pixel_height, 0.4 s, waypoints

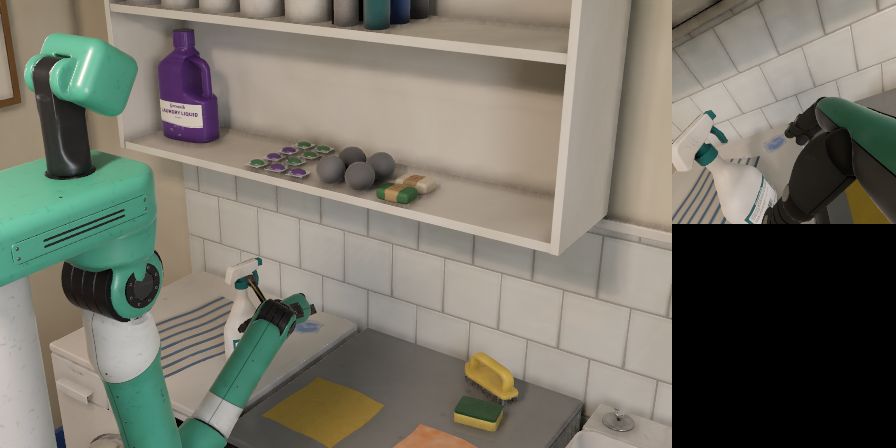R -161 942 1735, -50 58 64, 79 1 61, 119, tips 21 -14 152, 30 130 154, 6 130 154. Camera 1124, -1 38 93, 100 1 0

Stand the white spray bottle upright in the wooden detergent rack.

R267325154502501500500t500500500i500500500m500500500
